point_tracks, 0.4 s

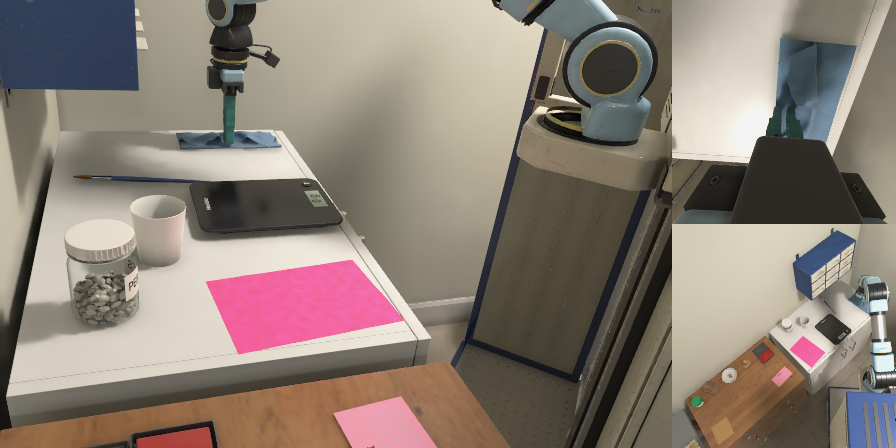R -212 -173 1168, -10 88 46, -32 -46 83, 6. Camera 428, 10 -88 -46
0: (228.8, 74.7, 1.113)
1: (228.8, 137.6, 1.157)
2: (226.6, 133.1, 1.179)

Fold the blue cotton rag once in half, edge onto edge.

0: (228.4, 80.6, 1.122)
1: (228.5, 143.0, 1.165)
2: (226.2, 138.1, 1.189)
